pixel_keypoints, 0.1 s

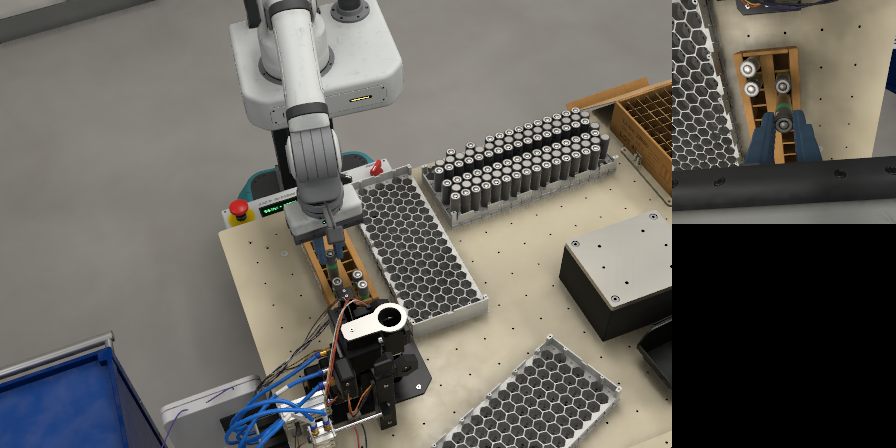R -10 47 1320, 9 64 76, -93 32 -16, 17. Camera 1144, -9 -65 -76

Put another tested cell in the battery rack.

R484445482499518482486524484
